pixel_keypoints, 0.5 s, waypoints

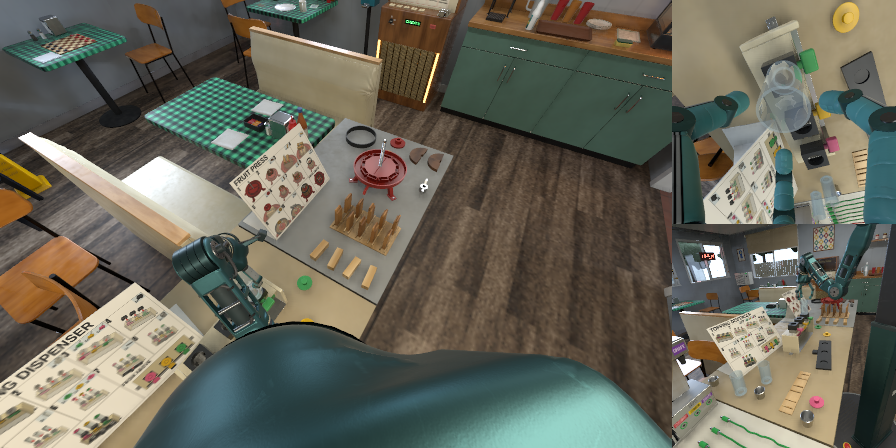R -251 140 671, -3 59 81, 13 81 -58, 72, tips 0 -44 152, 39 22 152, -38 22 152. Base. Head -25 55. Camera 924, 0 -57 -82

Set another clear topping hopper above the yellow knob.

R358580411377580430379637426t500500500i500500500m500501500 B500500500
